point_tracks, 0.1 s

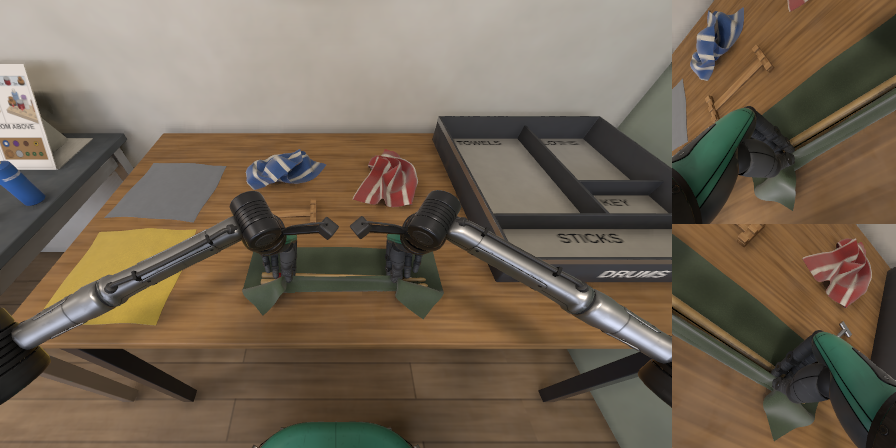R 123 106 569, 0 86 51, 0 -51 86, 0, tips 16 40 125, 24 51 126, 4 47 125, -12 47 122, -28 49 109. L -99 106 569, 0 85 52, 0 52 -85, 0, tips 15 -41 125, 21 -53 126, 4 -48 126, -13 -46 122, -28 -49 109. Base. Head 0 43. Camera 535, 0 -67 -74
0: (400.4, 224.6, 0.508)
1: (394.4, 276.5, 0.561)
2: (392.6, 270.1, 0.578)
3: (0.016, 0.040, 0.125)
4: (0.024, 0.051, 0.126)
5: (0.004, 0.047, 0.125)
6: (-0.012, 0.047, 0.122)
7: (-0.028, 0.049, 0.109)
10: (282.5, 224.9, 0.506)
11: (287.4, 276.6, 0.560)
12: (288.8, 270.1, 0.577)
13: (0.015, -0.041, 0.125)
14: (0.021, -0.053, 0.126)
15: (0.004, -0.048, 0.126)
16: (-0.013, -0.046, 0.122)
17: (-0.028, -0.049, 0.109)
base: (0.000, 0.000, 0.000)
head: (-0.001, 0.749)

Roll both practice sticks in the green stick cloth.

0: (404.0, 236.1, 0.485)
1: (396.0, 284.6, 0.549)
2: (394.3, 277.2, 0.565)
3: (0.018, 0.064, 0.115)
4: (0.020, 0.036, 0.120)
5: (0.005, 0.041, 0.122)
6: (-0.012, 0.048, 0.122)
10: (280.4, 235.9, 0.485)
11: (286.6, 284.5, 0.549)
12: (287.9, 277.0, 0.565)
13: (0.017, -0.066, 0.114)
14: (0.020, -0.039, 0.120)
15: (0.005, -0.041, 0.122)
